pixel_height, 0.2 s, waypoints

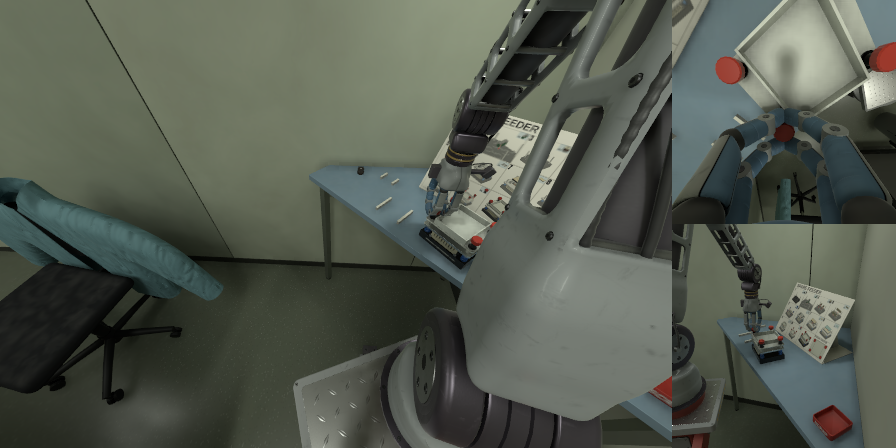R 274 415 448, 0 100 0, -6 0 -100, 0, tips 19 -4 146, 18 5 146, -18 5 146, -18 -5 146. Base. Camera 527, 0 73 69, 100 0 0

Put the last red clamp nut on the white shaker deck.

R436208113500481500500t500518489i500474483m500474484r500525483 B500500500
